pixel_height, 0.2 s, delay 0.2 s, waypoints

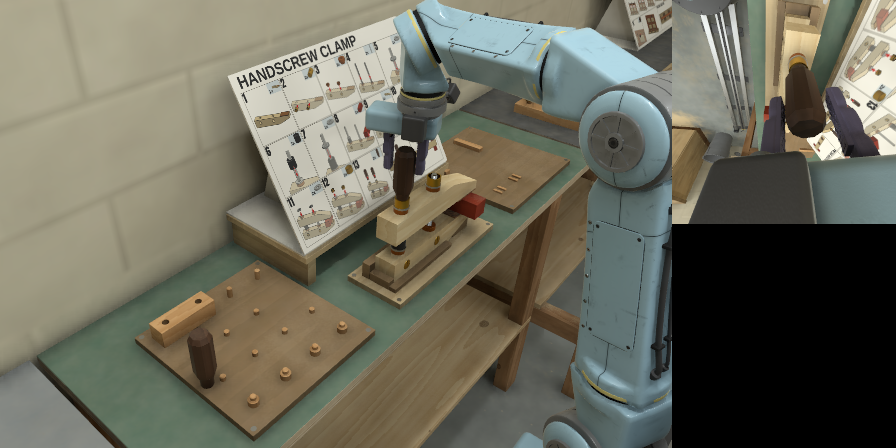R 123 446 798, 0 100 0, -93 1 37, 38. Base. Camera 665, 0 57 82, 100 0 0

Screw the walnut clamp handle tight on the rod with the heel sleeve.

R413164220500500500462 B500500500
